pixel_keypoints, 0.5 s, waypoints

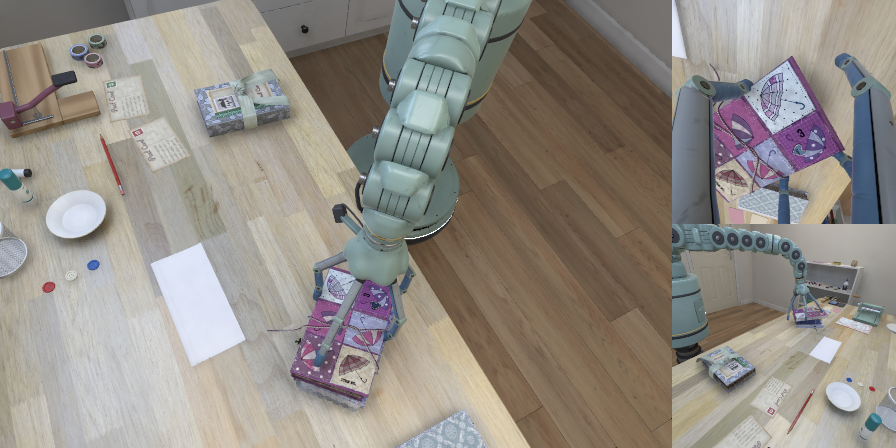R 39 145 794, -13 65 74, 96 28 -8, 117, tips 0 -73 192, 102 -33 189, 36 49 191, -35 49 192, -117 -38 182. Camera 1574, 8 -50 -86

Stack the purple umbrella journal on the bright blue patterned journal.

R539577516493619516559652514t500561488i500500500m475466493r525466493l510503506
